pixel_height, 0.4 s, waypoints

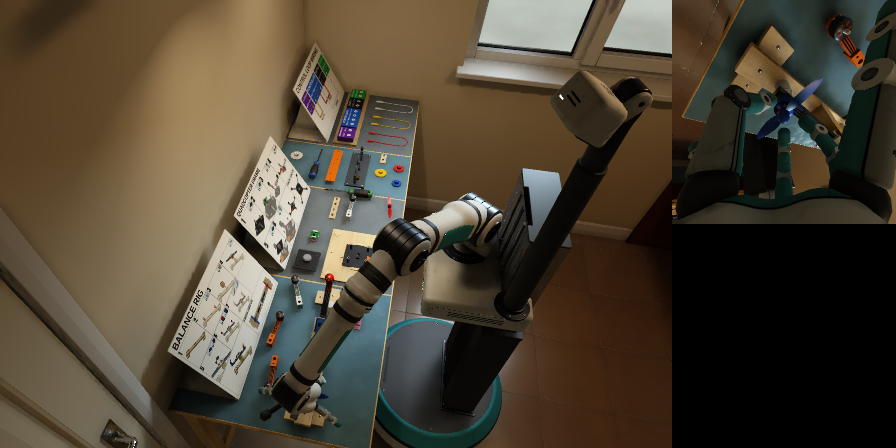R -72 1258 474, 7 94 34, 37 -34 87, 40, tips 0 -28 146, 113 -37 129, 16 22 147, -17 23 146, -113 -36 129. Base. Camera 1378, 1 76 65, 100 -1 0

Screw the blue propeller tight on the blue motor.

R303392132500500500501t500500500i499501501m500500500r500500500l500500500
